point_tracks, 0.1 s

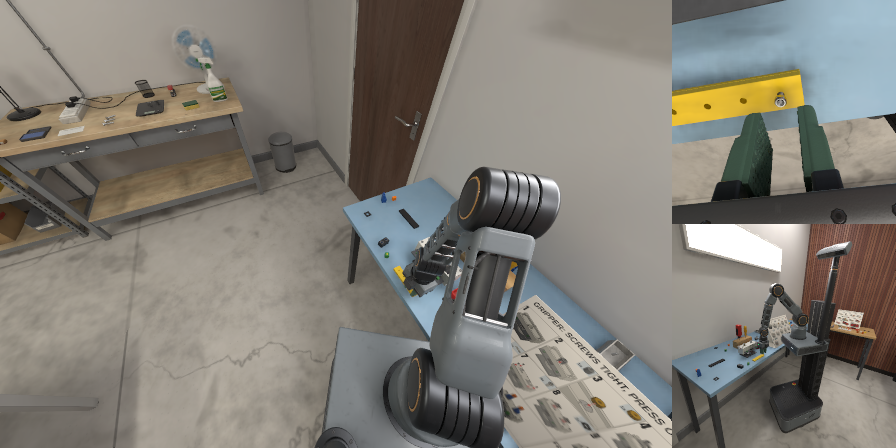R 270 225 785, 0 63 78, 43 70 -57, 23. Base. Camera 1617, 0 -63 -77
0: (422.2, 271.2, 0.692)
1: (408.2, 281.9, 0.797)
2: (415.8, 292.5, 0.773)
base: (0.000, 0.000, 0.000)

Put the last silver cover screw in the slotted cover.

0: (422.8, 271.1, 0.695)
1: (408.8, 281.8, 0.800)
2: (416.4, 292.3, 0.776)
